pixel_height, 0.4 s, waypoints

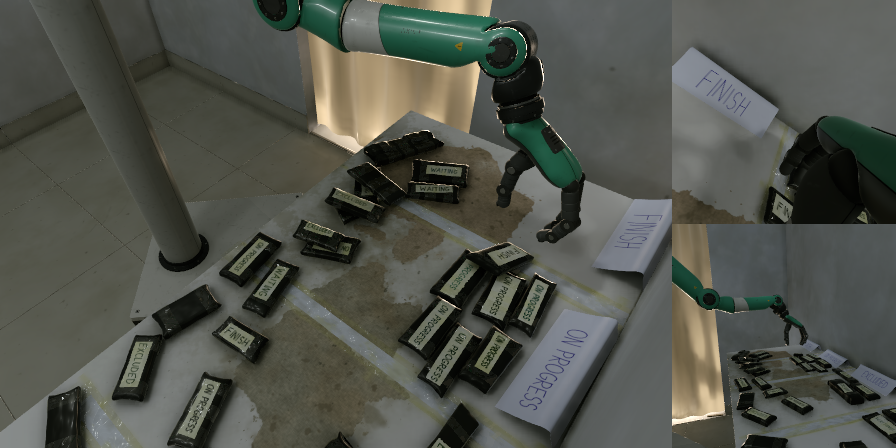R 281 570 543, -16 99 -3, 66 8 -75, 66, tips 22 15 154, 30 101 155, 6 101 155. Camera 654, -5 73 68, 100 6 0

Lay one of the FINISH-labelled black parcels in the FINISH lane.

R512229084498505509501t500500500i500500500m500500500
